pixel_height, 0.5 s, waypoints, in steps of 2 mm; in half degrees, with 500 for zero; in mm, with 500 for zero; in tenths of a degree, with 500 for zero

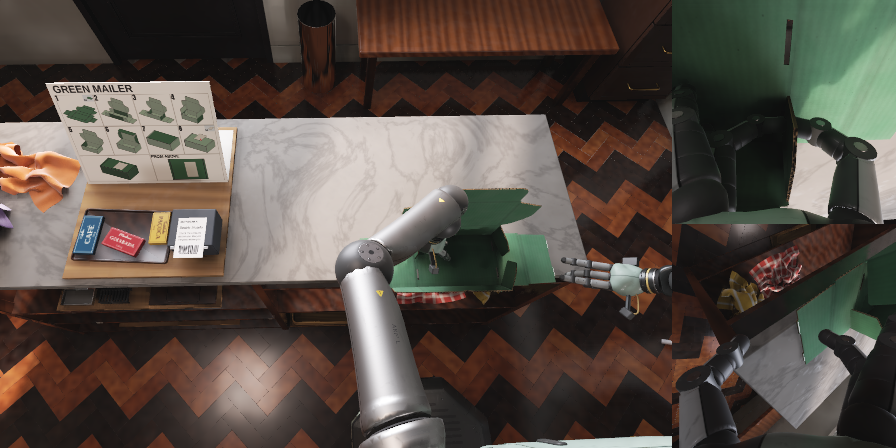R 665 1052 297, -54 80 24, -80 -58 12, 73, tips 0 -46 145, 23 101 131, 0 44 146, -23 101 131. L 234 1072 388, -7 100 6, -100 -7 -2, 0, tips 0 12 128, 23 -89 139, 0 -4 130, -23 -86 142. Base. Camera 1940, 1 92 40, 100 -1 0

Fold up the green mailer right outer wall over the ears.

R581281440501506503500t500500500i500503497m500500500r500502498 L414252428499500506500t500485490i500505503m500525480r500497498 B500500500
